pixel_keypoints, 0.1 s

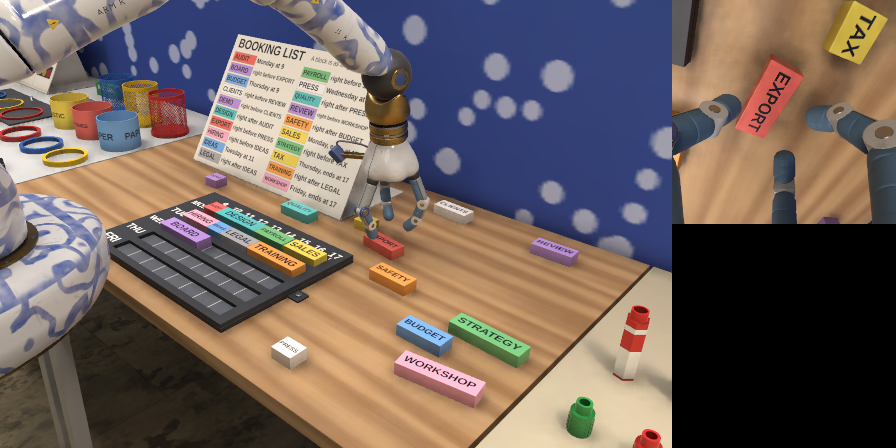R 94 -5 1059, 8 86 51, 77 -37 51, 48, tips 0 -44 147, 23 14 146, -23 13 147. Base. Camera 514, 1 -90 -44

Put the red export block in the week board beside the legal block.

R551398501540506502567486500t500500500i499500500m500500500
